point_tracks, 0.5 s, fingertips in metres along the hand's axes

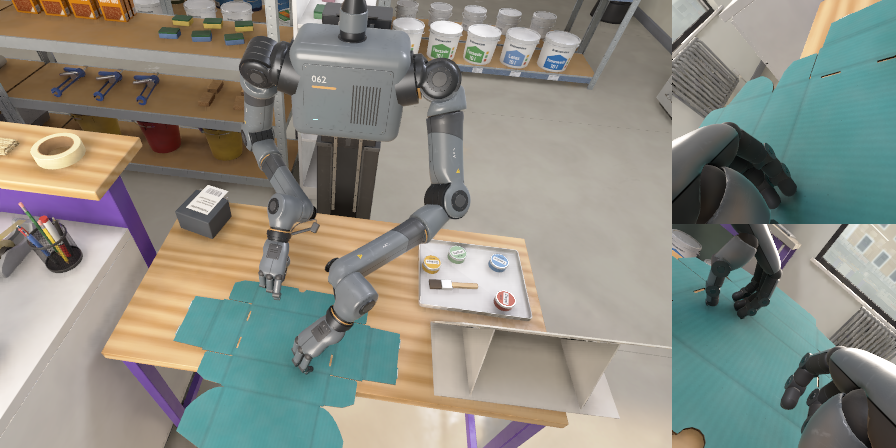R -156 175 1090, -7 79 61, -21 58 -78, 24, tips 17 18 108, 26 74 109, 6 43 75, -13 40 67. L -57 314 980, -4 68 73, 85 -37 38, 31, tips 17 -23 123, 26 -70 124, 6 -70 125, -15 -70 121. Base. Camera 1752, 3 -68 -73
0: (276.8, 254.8, 1.017)
1: (280.0, 282.0, 1.108)
2: (274.8, 293.5, 1.073)
3 thumb: (0.017, 0.018, 0.108)
4 index: (0.026, 0.074, 0.109)
5 middle: (0.006, 0.043, 0.075)
6 ring: (-0.013, 0.040, 0.067)
10: (311.1, 327.6, 0.892)
11: (320.5, 346.7, 0.989)
12: (302.3, 356.9, 0.970)
13 thumb: (0.017, -0.023, 0.123)
14 index: (0.026, -0.070, 0.124)
15 middle: (0.006, -0.070, 0.125)
16 ring: (-0.015, -0.070, 0.121)
base: (0.000, 0.000, 0.000)

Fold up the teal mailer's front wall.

0: (278.5, 255.6, 1.020)
1: (281.7, 282.2, 1.111)
2: (276.7, 293.9, 1.077)
4 index: (0.026, 0.075, 0.109)
10: (311.6, 328.0, 0.895)
11: (320.9, 346.9, 0.993)
12: (303.0, 357.1, 0.973)
14 index: (0.025, -0.071, 0.125)
15 middle: (0.006, -0.070, 0.124)
